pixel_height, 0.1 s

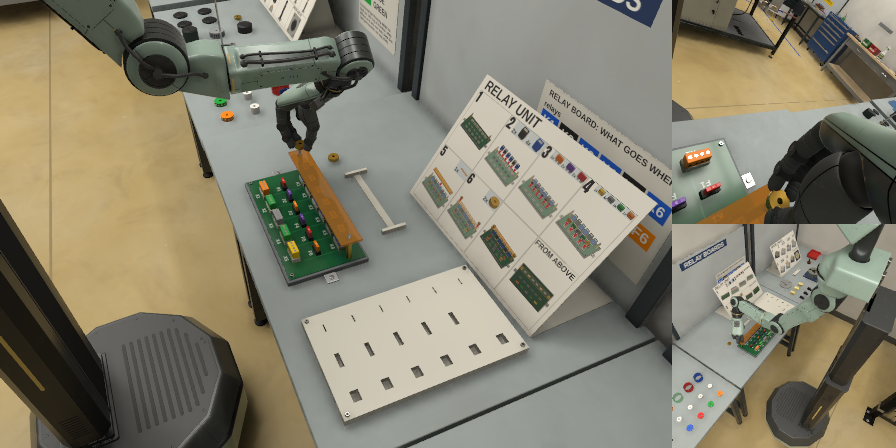R -85 680 946, 0 100 0, -82 0 57, 16, tips 18 35 149, 31 70 150, 8 71 149, -13 52 67. Base. Camera 784, 0 71 71, 100 1 0

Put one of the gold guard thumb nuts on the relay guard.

R297140104500500500485t503518495i498490496m500493498r500500500
